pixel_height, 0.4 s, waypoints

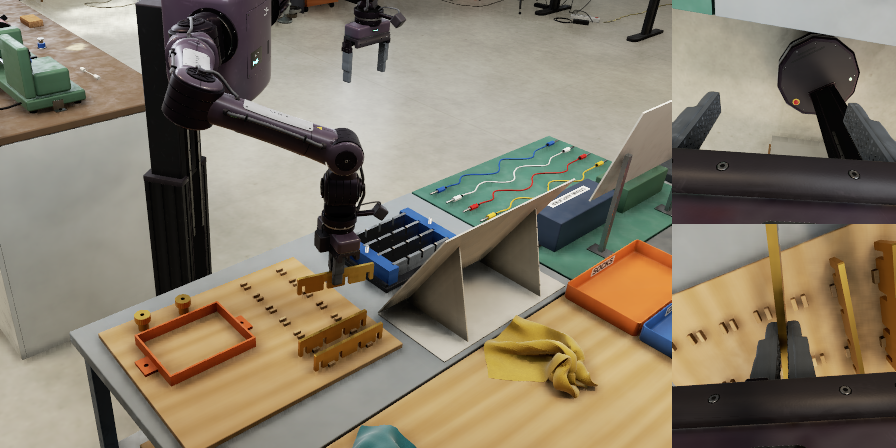R 39 856 1195, 0 100 0, 40 0 -92, 6. L 97 584 1670, 0 100 1, -71 1 -70, 110. Base. Camera 962, 2 52 85, 100 -5 0

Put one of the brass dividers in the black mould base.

R365251106500554499494 L364071378 B500500500
